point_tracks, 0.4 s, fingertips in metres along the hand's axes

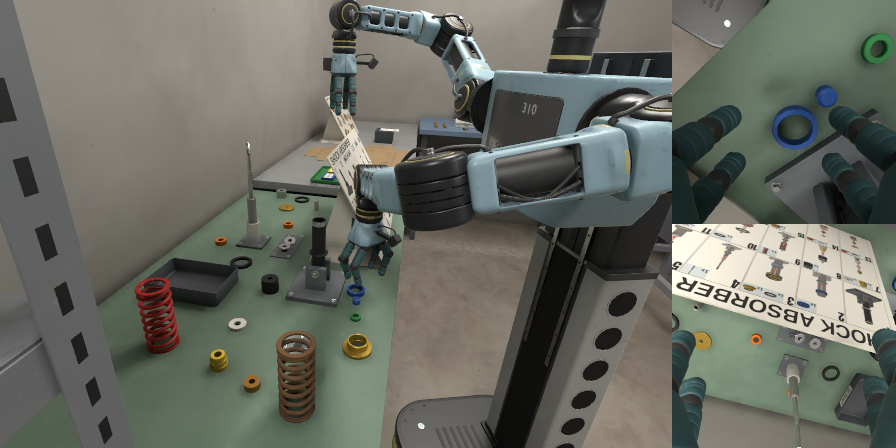R 17 -318 1019, -3 92 40, 12 40 -91, 112, tips 19 -66 131, 19 66 131, -19 66 131, -19 -66 131. L 68 111 868, -3 92 40, -78 23 -58, 56, tips 19 37 131, 19 -36 131, -19 -36 131, -19 36 131. Base. Camera 511, 3 -91 -40
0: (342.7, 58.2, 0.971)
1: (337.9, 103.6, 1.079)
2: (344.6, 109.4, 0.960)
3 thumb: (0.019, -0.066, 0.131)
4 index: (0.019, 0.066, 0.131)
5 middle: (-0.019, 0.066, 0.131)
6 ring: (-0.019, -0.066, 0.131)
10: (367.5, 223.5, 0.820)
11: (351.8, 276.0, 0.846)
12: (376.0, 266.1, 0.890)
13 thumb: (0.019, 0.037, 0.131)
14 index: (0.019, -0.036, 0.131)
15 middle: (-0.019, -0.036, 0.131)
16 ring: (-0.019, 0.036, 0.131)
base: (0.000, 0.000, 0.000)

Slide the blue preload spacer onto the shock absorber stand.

0: (342.8, 58.2, 0.971)
1: (337.9, 103.6, 1.079)
2: (344.6, 109.4, 0.960)
10: (366.1, 226.1, 0.821)
11: (355.8, 280.4, 0.840)
12: (369.8, 266.6, 0.898)
13 thumb: (0.019, 0.034, 0.131)
14 index: (0.019, -0.035, 0.131)
15 middle: (-0.019, -0.035, 0.131)
16 ring: (-0.019, 0.035, 0.131)
